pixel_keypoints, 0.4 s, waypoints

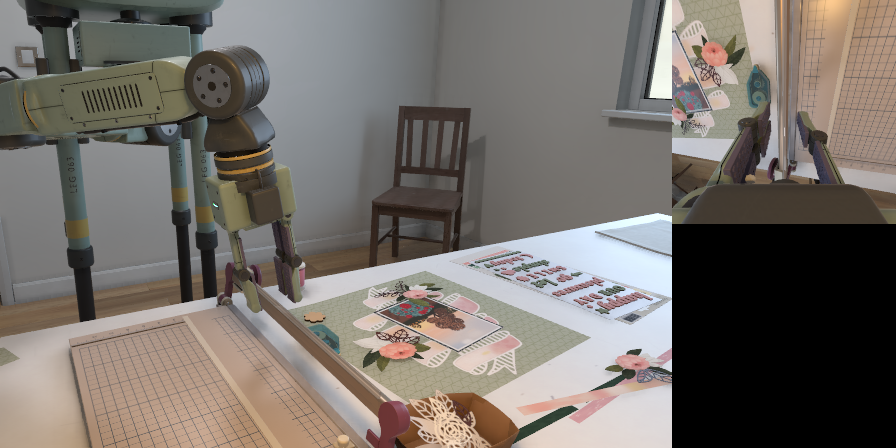R -79 79 631, 13 92 36, -85 29 -44, 35. Camera 1085, 1 -96 -27

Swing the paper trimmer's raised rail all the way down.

R394485489436612490393637489
